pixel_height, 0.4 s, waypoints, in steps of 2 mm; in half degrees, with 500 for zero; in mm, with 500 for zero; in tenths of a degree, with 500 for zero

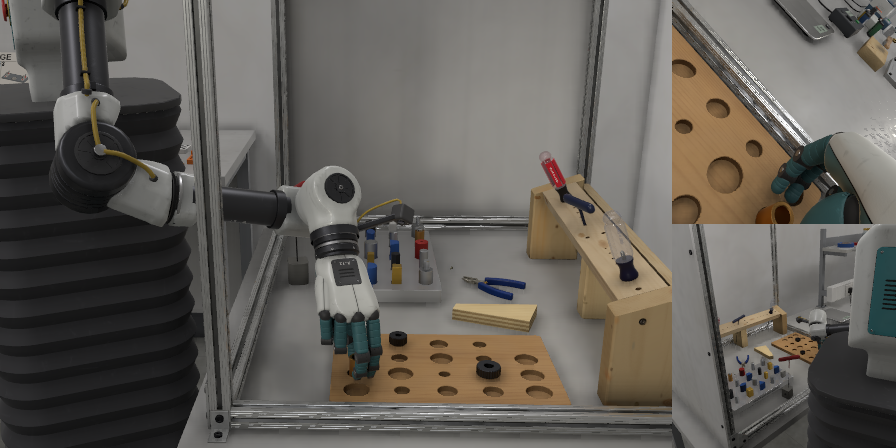R 26 499 922, 0 100 0, 23 0 -97, 36, tips 15 21 125, 24 72 125, 7 73 126, -10 40 66, -21 39 60. Base. Camera 1315, 0 32 95, 100 1 0

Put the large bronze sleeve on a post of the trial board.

R357358409501501500483t500511500i500492500m500490500r500500500l500500500 B500500500
